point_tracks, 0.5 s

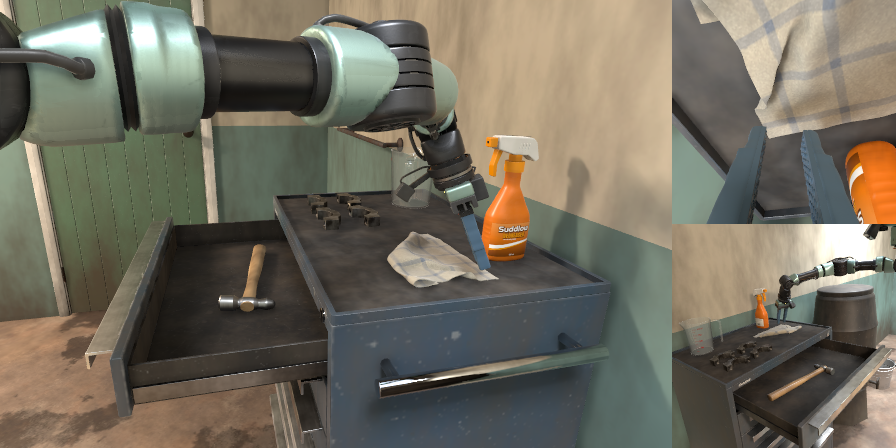R 241 56 713, 38 90 23, 13 -30 94, 27. Camera 405, 2 -95 -30
0: (457.3, 190.6, 0.685)
1: (482.6, 261.9, 0.691)
2: (477.2, 251.3, 0.735)

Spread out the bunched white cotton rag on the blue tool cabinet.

0: (456.2, 195.4, 0.688)
1: (482.7, 266.0, 0.693)
2: (477.3, 255.3, 0.737)
